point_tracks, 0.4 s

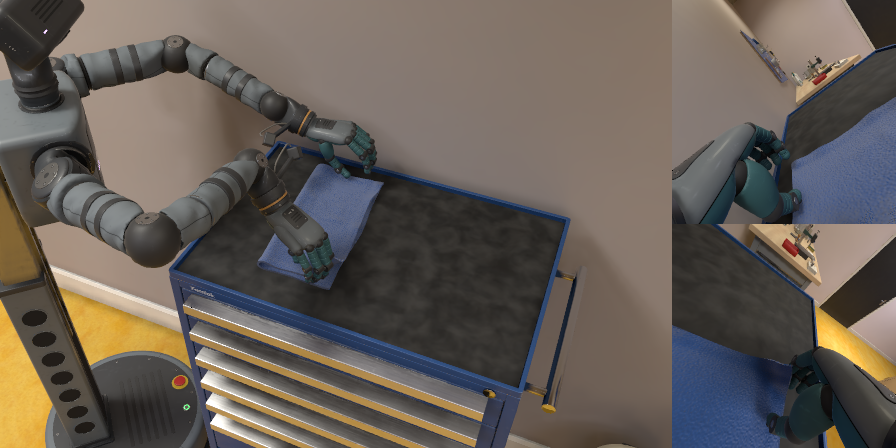R -50 74 1292, 2 74 67, 82 37 -44, 40, tips 15 19 124, 21 74 125, 4 75 125, -13 75 122, -27 77 109. L 44 -117 1484, 50 74 45, -80 19 57, 41, tips 15 -19 124, 21 -75 125, 4 -75 125, -12 -75 121, -28 -77 109. Camera 964, 0 -73 -68
0: (304.9, 214.2, 1.212)
1: (295.6, 256.0, 1.305)
2: (321.2, 268.6, 1.279)
3: (0.015, 0.019, 0.124)
4: (0.021, 0.074, 0.125)
5: (0.004, 0.075, 0.125)
6: (-0.013, 0.075, 0.122)
7: (-0.027, 0.077, 0.109)
10: (327.7, 124.0, 1.430)
11: (344.2, 172.1, 1.501)
12: (367.1, 165.5, 1.467)
13: (0.015, -0.019, 0.124)
14: (0.021, -0.075, 0.125)
15: (0.004, -0.075, 0.125)
16: (-0.012, -0.075, 0.121)
17: (-0.028, -0.077, 0.109)

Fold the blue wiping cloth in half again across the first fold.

0: (305.5, 213.5, 1.211)
1: (296.1, 255.5, 1.304)
2: (321.8, 268.0, 1.278)
3: (0.015, 0.020, 0.124)
4: (0.021, 0.075, 0.126)
7: (-0.027, 0.076, 0.109)
10: (328.0, 123.8, 1.430)
11: (344.5, 172.0, 1.501)
12: (367.4, 165.4, 1.466)
16: (-0.013, -0.075, 0.121)
